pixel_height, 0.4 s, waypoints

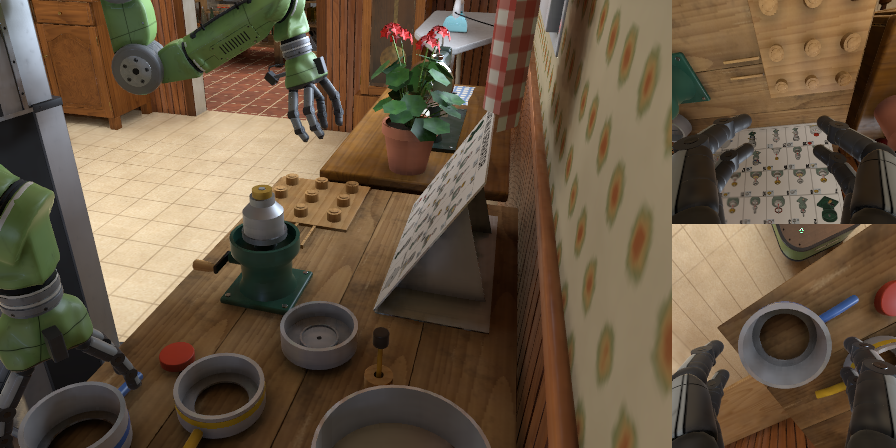R -315 499 460, 1 100 0, 72 0 69, 126, tips 19 -73 146, 18 73 147, -18 73 146, -18 -73 146. L -27 368 1080, 31 94 -15, 43 0 90, 69, tips 19 43 146, 18 -43 146, -18 -43 146, -18 42 146. Base. Camera 574, 0 48 88, 100 -1 0

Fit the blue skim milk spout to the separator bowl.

R074423039500501501500i500501499m500500500r500500500 L321126206500500500501t500500500i500499500m500500500r500500500 B500500500
